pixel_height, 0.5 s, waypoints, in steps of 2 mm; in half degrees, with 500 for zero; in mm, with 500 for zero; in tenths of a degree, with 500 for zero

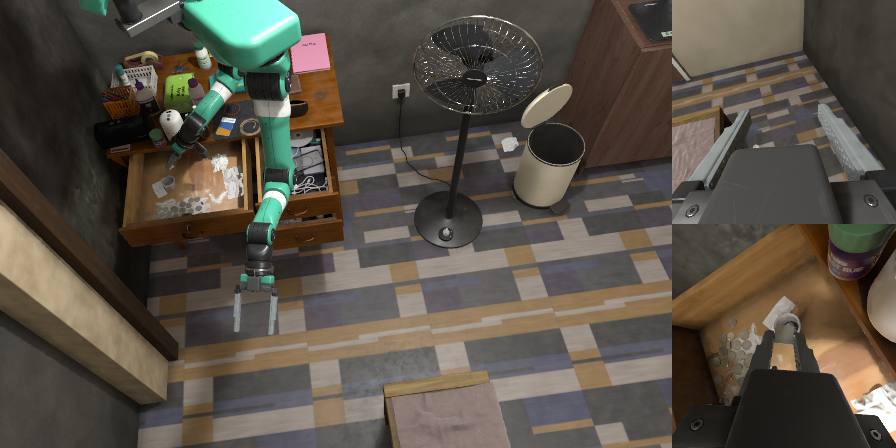R -717 1555 1256, -59 80 -3, 37 31 87, 23. L -310 1336 526, -10 48 -87, -99 0 11, 80. Base. Camera 2308, -6 85 53, 100 7 0

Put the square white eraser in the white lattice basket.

R138141433498499523490 L253327486 B500500500
